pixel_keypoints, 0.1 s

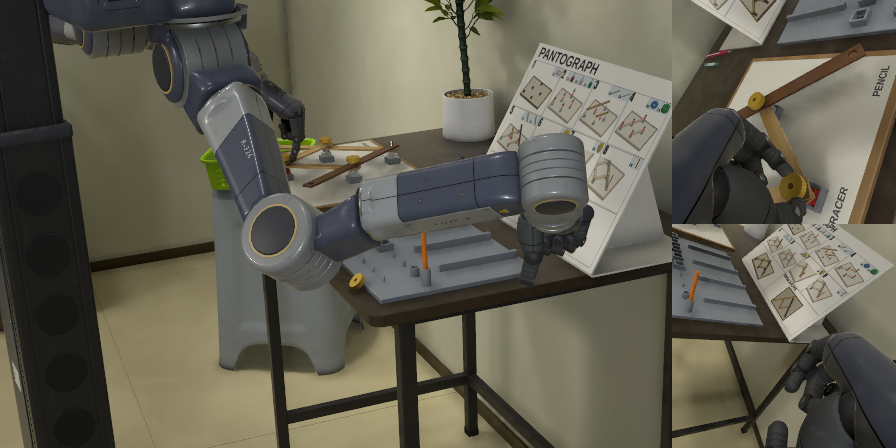R 232 52 1323, -2 80 59, 32 -56 77, 16, tips 18 25 107, 17 68 108, 6 43 74, -10 40 66, -22 39 60. L -97 -135 2126, 7 94 33, -93 -6 36, 10, tips 15 -29 125, 15 -64 126, 6 -44 69, -10 -42 62, -21 -40 56. Base. Camera 629, -6 -94 -33

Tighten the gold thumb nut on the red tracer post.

R708439500691579499697548501t500500500i500500500m500500500r500500499l500501500 L443300500443392499453393501t496489497i503512496m500500500r500500500l500500500 B500500500
